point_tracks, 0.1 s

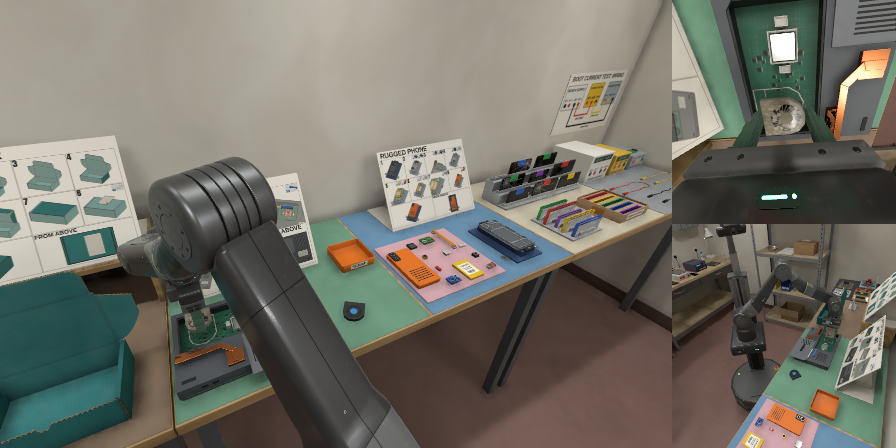R -328 222 768, 0 85 52, 45 47 -76, 61. Base. Camera 659, 0 -85 -52
0: (185.9, 277.2, 0.706)
1: (196.0, 304.4, 0.799)
2: (200.0, 327.7, 0.737)
base: (0.000, 0.000, 0.000)

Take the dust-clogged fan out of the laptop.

0: (185.0, 274.9, 0.703)
1: (195.5, 303.9, 0.792)
2: (199.0, 324.2, 0.738)
